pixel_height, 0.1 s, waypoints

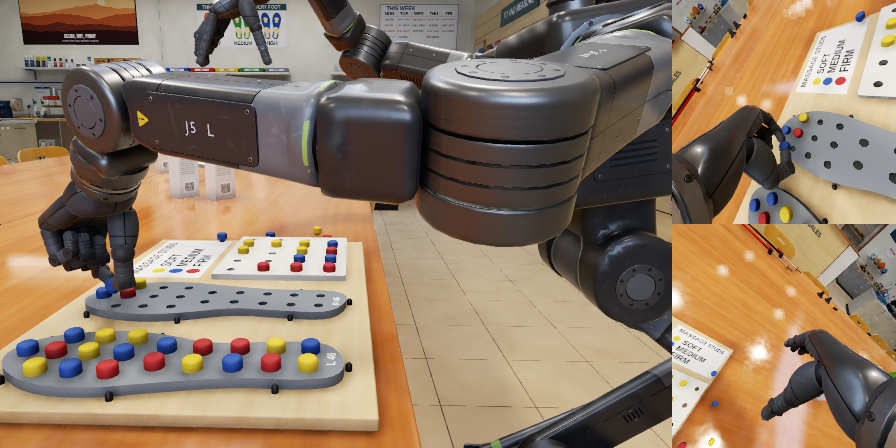R -180 -93 900, 0 100 0, -100 0 6, 96, tips 15 -12 123, 21 106 124, 4 106 125, -13 107 122, -28 104 102. L -244 190 500, 0 100 0, 73 0 -68, 4, tips 18 -33 106, 18 -60 108, 6 -45 62, -10 -43 56, -22 -42 51. Camera 230, 0 22 97, 100 -1 0

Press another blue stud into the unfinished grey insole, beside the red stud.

R233057323500500500500 L111297031500499500496t500493497i501508496m500500500r500500500l501501500
